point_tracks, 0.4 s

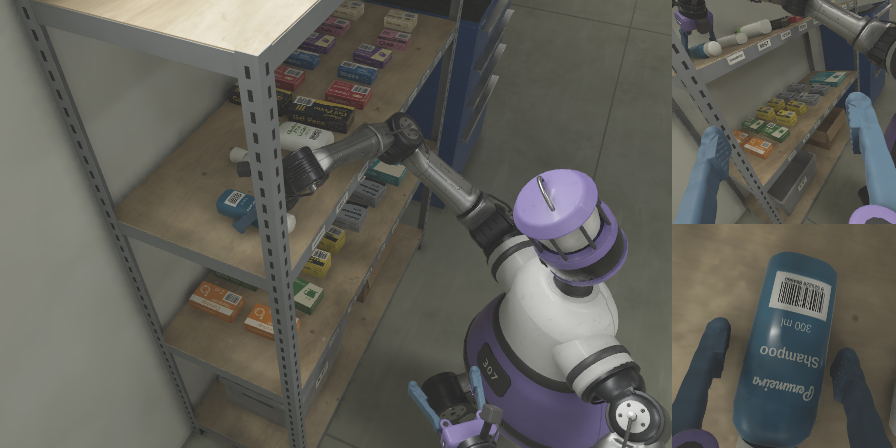R -179 -28 1243, -55 35 76, 44 -65 62, 88. L 191 278 1011, -25 -65 72, 97 -18 18, 100. Camera 1404, 0 -69 -72
0: (278.8, 187.8, 1.152)
1: (238.5, 226.2, 1.209)
2: (265.0, 194.4, 1.276)
10: (472.4, 445.0, 0.925)
11: (475.2, 374.0, 1.022)
12: (411.3, 389.4, 1.001)

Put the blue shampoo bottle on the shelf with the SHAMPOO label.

0: (278.4, 188.5, 1.154)
1: (243.4, 220.7, 1.223)
2: (260.0, 200.6, 1.266)
10: (472.3, 445.1, 0.926)
11: (475.1, 374.1, 1.022)
12: (411.2, 389.5, 1.001)
